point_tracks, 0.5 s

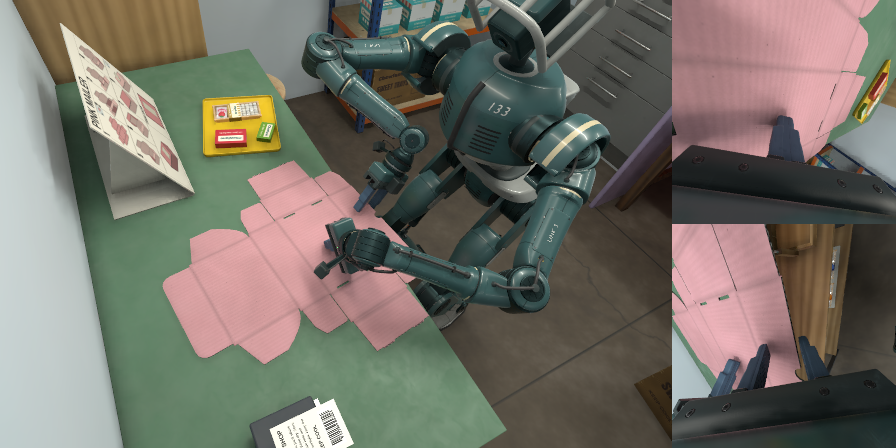R 73 -44 1078, -53 74 42, 63 1 78, 41. L -14 46 986, -38 1 92, -33 -94 -13, 0. Base. Camera 823, 7 -61 -79
0: (391.4, 168.3, 1.027)
1: (356.8, 205.2, 1.054)
2: (370.5, 206.2, 1.101)
10: (350.4, 245.1, 0.875)
11: (327.6, 238.8, 0.985)
12: (330.4, 246.9, 0.987)
base: (0.000, 0.000, 0.000)

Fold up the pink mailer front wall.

0: (389.6, 165.8, 1.015)
1: (355.6, 203.8, 1.047)
2: (370.2, 203.9, 1.093)
10: (350.2, 245.6, 0.877)
11: (327.6, 239.4, 0.987)
12: (330.5, 247.6, 0.990)
